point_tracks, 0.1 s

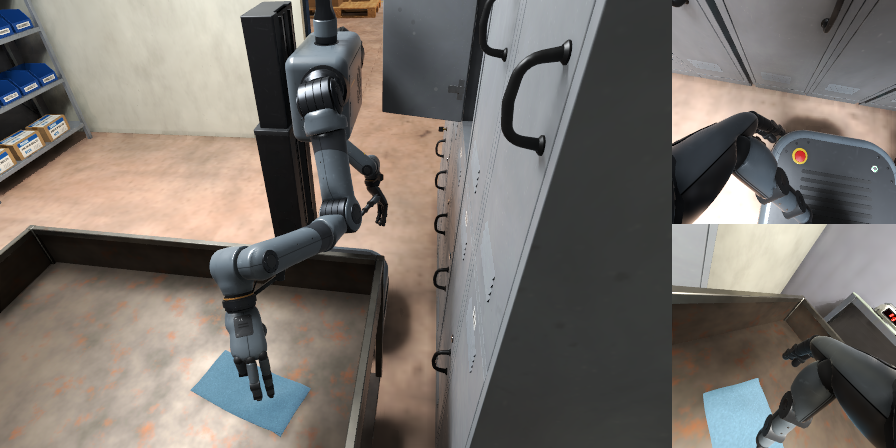R -152 293 859, 5 79 61, 21 59 -78, 96, tips 17 -13 122, 29 106 123, 6 107 125, -13 41 67. L 151 -24 1738, -39 92 -1, -75 -33 -57, 96, tips 17 13 122, 29 -106 123, 6 -107 125, -18 -107 121. Camera 1501, -6 -79 -62
0: (250.5, 328.7, 0.785)
1: (258.9, 342.8, 0.904)
2: (263.0, 391.3, 0.813)
3: (0.017, -0.013, 0.122)
4: (0.029, 0.106, 0.123)
5: (0.006, 0.107, 0.125)
6: (-0.013, 0.041, 0.067)
10: (382.7, 190.6, 1.739)
11: (361.4, 212.3, 1.705)
12: (381.0, 221.8, 1.771)
13: (0.017, 0.013, 0.122)
14: (0.029, -0.106, 0.123)
15: (0.006, -0.107, 0.125)
16: (-0.018, -0.107, 0.121)

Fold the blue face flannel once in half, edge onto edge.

done
